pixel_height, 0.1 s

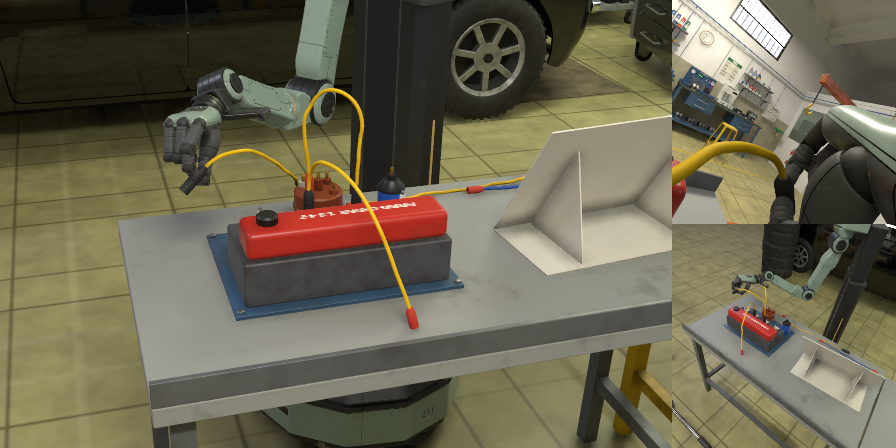R -233 654 1414, -6 72 -69, -22 -68 -69, 5, tips 22 37 129, 24 69 131, 8 54 75, -13 52 67. Base. Camera 843, 1 46 89, 100 -2 0

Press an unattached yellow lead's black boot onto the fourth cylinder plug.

R202179192506503482495t501507497i501493496m500500500r500500500 B500500500
